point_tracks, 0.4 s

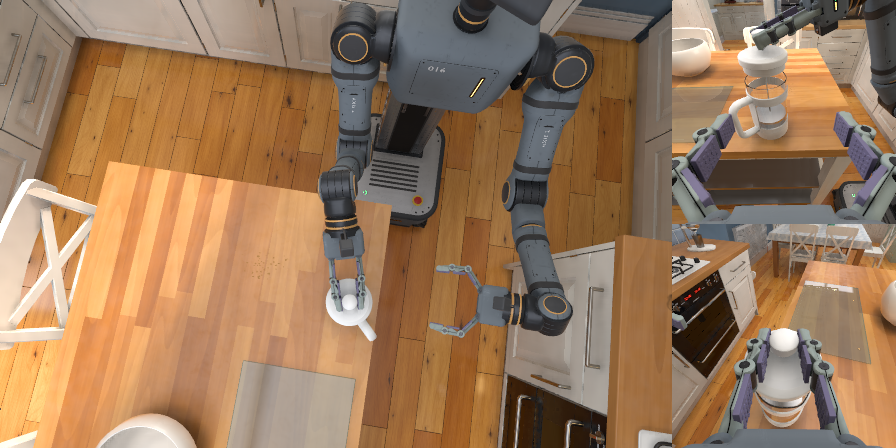R 27 153 860, 10 98 18, -99 11 -2, 30. L 205 153 901, -95 -11 28, 16 -97 17, 106. Camera 2062, 0 -18 -98
0: (342.4, 241.2, 0.839)
1: (360.6, 297.6, 0.861)
2: (336.1, 300.3, 0.860)
10: (491.8, 304.7, 0.868)
11: (435.5, 265.9, 0.912)
12: (428.1, 325.5, 0.890)

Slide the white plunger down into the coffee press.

0: (342.7, 242.1, 0.851)
1: (359.8, 297.9, 0.873)
2: (337.2, 300.4, 0.872)
10: (491.9, 304.6, 0.868)
11: (435.5, 265.9, 0.912)
12: (428.2, 325.5, 0.890)
